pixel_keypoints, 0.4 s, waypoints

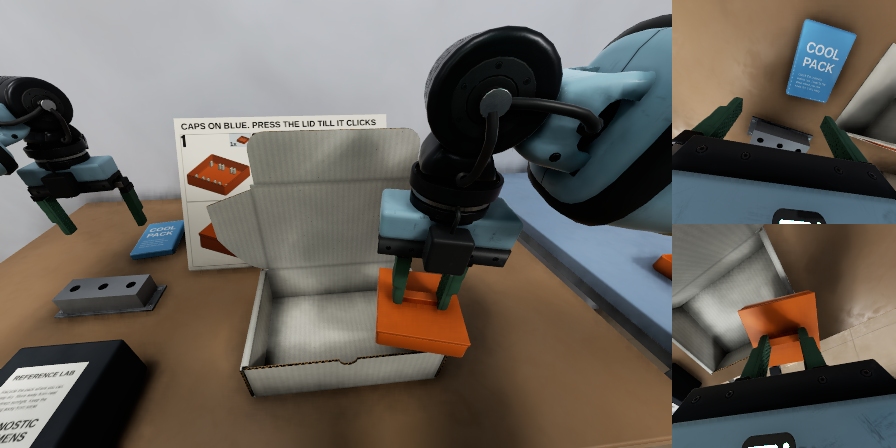R 98 81 289, 0 82 57, 99 10 -14, 39. L -443 -3 478, 0 82 57, 97 -14 20, 110. Base. Head 10 35. Camera 1174, 0 -82 -57

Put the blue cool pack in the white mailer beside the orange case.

R608468501561597498605607503 L295433700351499670285512678 B500500500 E500500
